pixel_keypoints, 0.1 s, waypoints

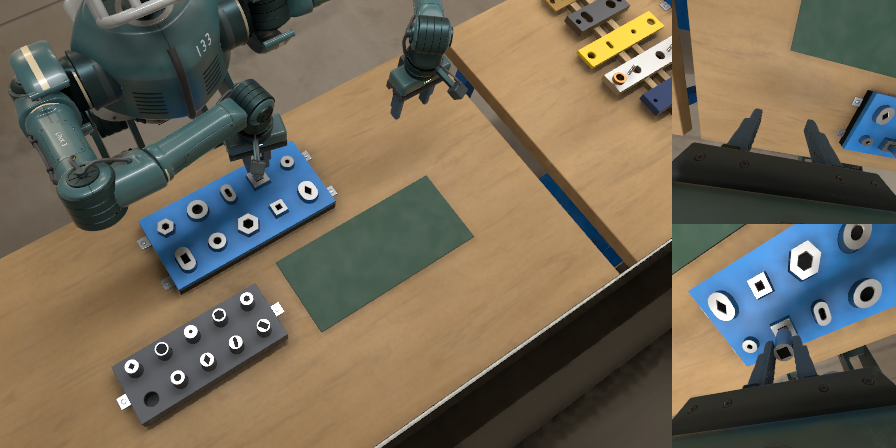R -156 -120 1305, -7 41 91, -93 30 -20, 24. L 147 -238 1320, -7 41 91, -83 48 -28, 60. Base. Camera 1253, 6 -41 -91

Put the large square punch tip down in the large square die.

R418362505426408503416412506 L583265500555334500588308500 B500500500
